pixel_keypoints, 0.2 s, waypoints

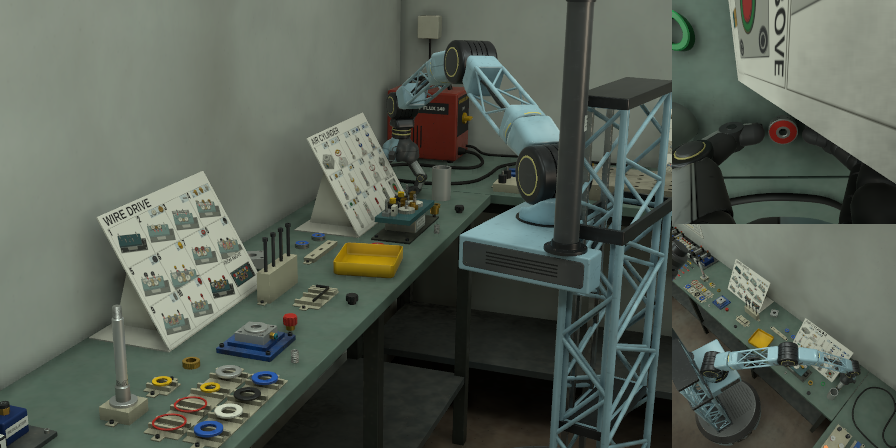R 198 -101 3162, -3 95 30, -92 -14 37, 46, tips 0 -36 158, 30 122 159, 0 33 160, -30 125 157. Base. Camera 809, -1 -96 -28

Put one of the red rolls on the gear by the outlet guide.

R563396500570453501553449499t500504500i500503497m500495500r500500500 B500500500
